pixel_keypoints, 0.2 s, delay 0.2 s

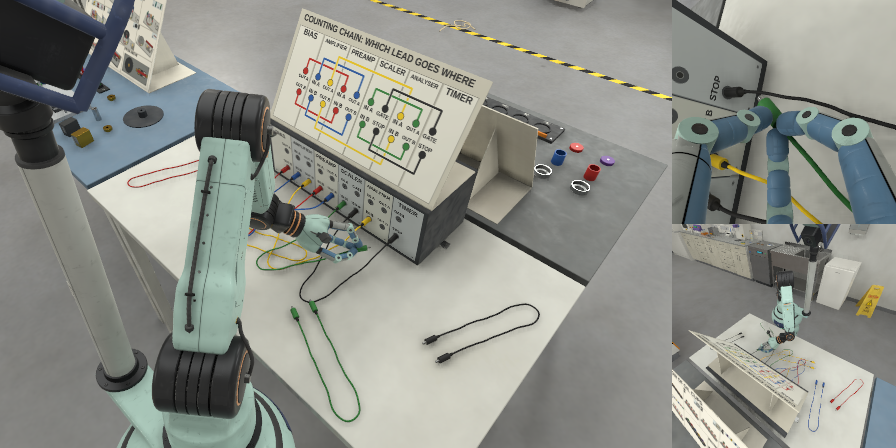R 41 62 1121, 84 38 38, -53 73 44, 7, tips 0 -19 147, 7 -2 141, -7 -2 141. Base. Camera 925, 0 -69 -72

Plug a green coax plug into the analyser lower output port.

R491511488529513518523532513t500500500i485498492m515499491
